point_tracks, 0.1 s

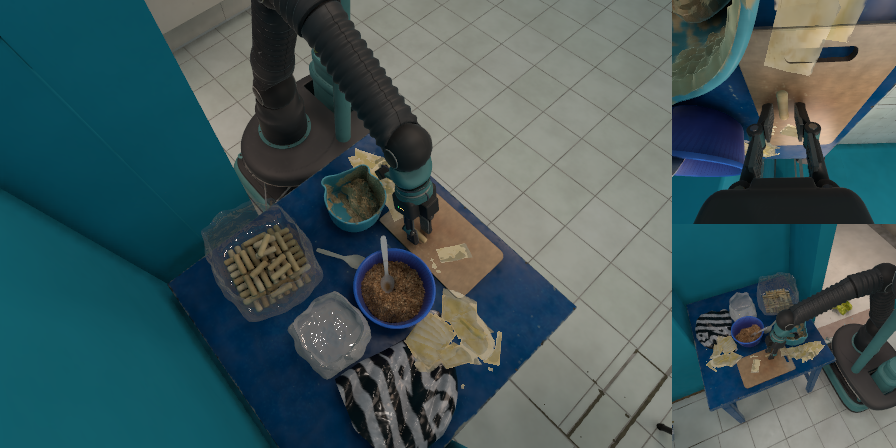R 178 16 792, 25 62 75, 76 -60 24, 27. Camera 764, -4 -41 -91
0: (413.1, 192.6, 0.702)
1: (410.5, 237.4, 0.786)
2: (426.2, 224.0, 0.797)

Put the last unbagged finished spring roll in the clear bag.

0: (413.1, 192.5, 0.702)
1: (413.0, 235.2, 0.788)
2: (423.7, 226.1, 0.796)
